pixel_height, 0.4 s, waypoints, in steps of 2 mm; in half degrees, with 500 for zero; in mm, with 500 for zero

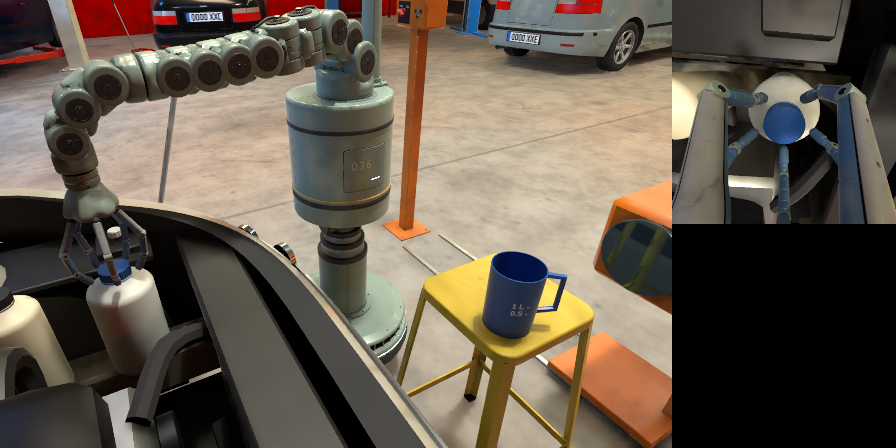R -482 529 730, 0 100 0, 93 0 -38, 84, tips 0 -48 191, 46 -15 191, 28 39 191, -28 39 191, -46 -15 191. Camera 1271, -1 51 86, 100 2 0

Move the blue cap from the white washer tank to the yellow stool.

R113268370500500500493t500505500i496501500m497496500r503496500l504501500
